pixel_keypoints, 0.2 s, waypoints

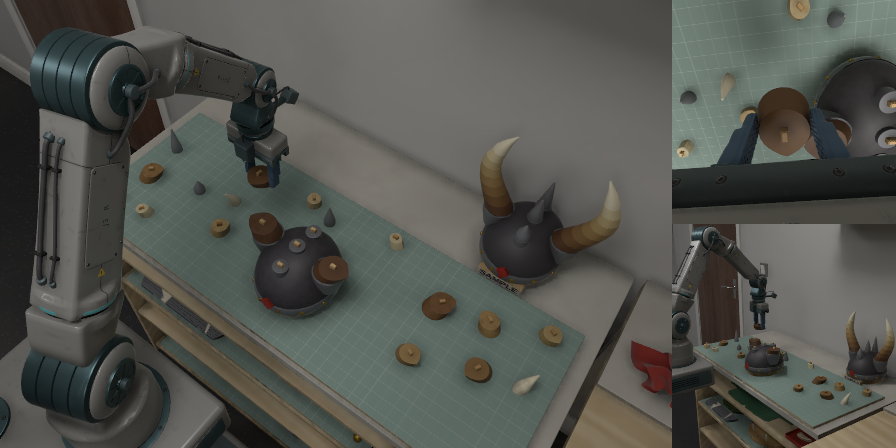R -145 -99 1131, -1 59 80, 79 50 -35, 51. Base. Camera 1042, 2 -60 -80

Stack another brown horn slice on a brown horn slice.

R420361487415415489434441487 B500500500
